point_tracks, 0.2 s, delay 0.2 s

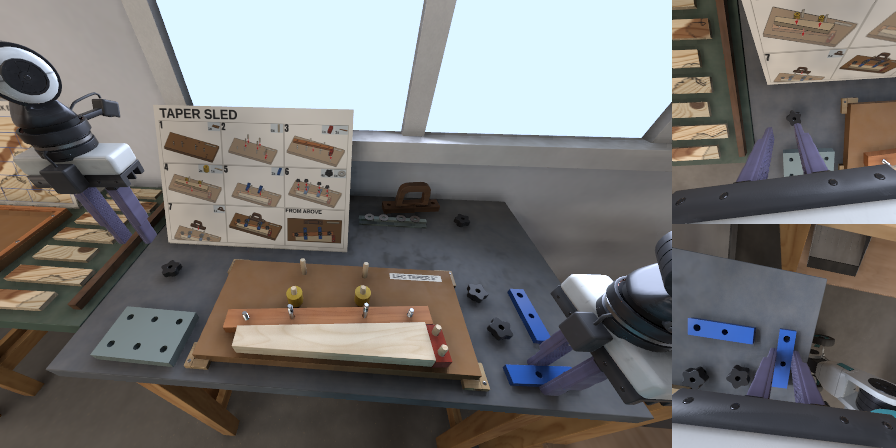R 317 228 384, 0 74 67, -3 67 -74, 25. L -365 20 463, 0 74 68, 100 -1 2, 35. Base. Camera 440, 0 -74 -67
0: (600.9, 339.4, 0.303)
1: (536.7, 357.8, 0.400)
2: (554.0, 391.1, 0.367)
10: (91.9, 177.2, 0.381)
11: (149.7, 233.6, 0.463)
12: (119.0, 233.9, 0.462)
base: (0.000, 0.000, 0.000)

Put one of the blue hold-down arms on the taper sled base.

0: (612.1, 332.7, 0.291)
1: (547.9, 362.2, 0.379)
2: (556.0, 377.3, 0.364)
10: (91.8, 177.3, 0.382)
11: (149.8, 233.6, 0.463)
12: (119.0, 234.0, 0.462)
